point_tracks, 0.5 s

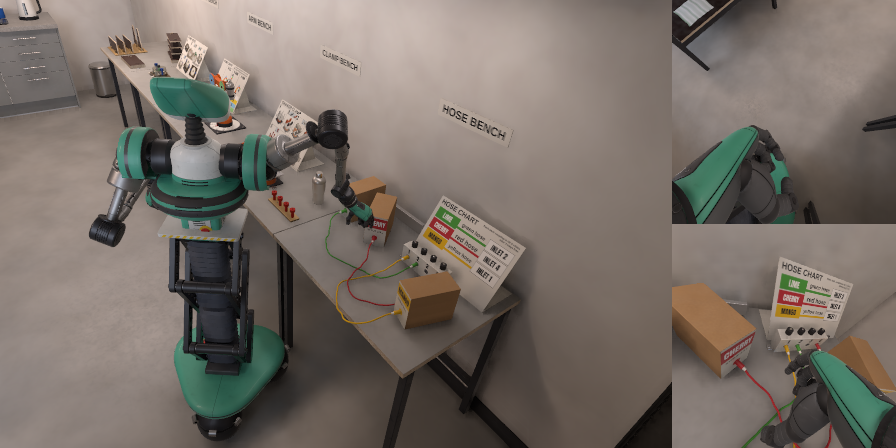R 98 1 1808, -12 68 72, 99 16 2, 55, tips 16 -1 124, 15 95 125, 6 44 74, -10 40 66, -22 39 59. L -756 -95 1959, 43 41 80, 84 -51 -19, 14, tips 17 -27 107, 17 -67 108, 7 -44 74, -10 -40 66, -22 -39 59. Base. Camera 1259, 6 -81 -59
0: (363.6, 202.3, 1.722)
1: (349.8, 221.7, 1.808)
2: (367.8, 224.6, 1.809)
3: (0.016, -0.001, 0.124)
4: (0.015, 0.095, 0.125)
5: (0.006, 0.044, 0.074)
6: (-0.010, 0.040, 0.066)
7: (-0.022, 0.039, 0.059)
10: (144.5, 189.0, 1.863)
11: (168.4, 199.8, 1.956)
12: (162.6, 203.7, 1.962)
13: (0.017, -0.027, 0.107)
14: (0.017, -0.067, 0.108)
15: (0.007, -0.044, 0.074)
16: (-0.010, -0.040, 0.066)
17: (-0.022, -0.039, 0.059)
base: (0.000, 0.000, 0.000)

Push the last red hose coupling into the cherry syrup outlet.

0: (362.4, 200.7, 1.710)
1: (347.9, 220.5, 1.794)
2: (366.4, 223.3, 1.797)
3: (0.015, -0.002, 0.124)
4: (0.015, 0.096, 0.125)
7: (-0.021, 0.039, 0.059)
10: (144.5, 188.9, 1.863)
11: (168.4, 199.7, 1.956)
12: (162.6, 203.6, 1.962)
16: (-0.010, -0.040, 0.065)
17: (-0.021, -0.039, 0.059)
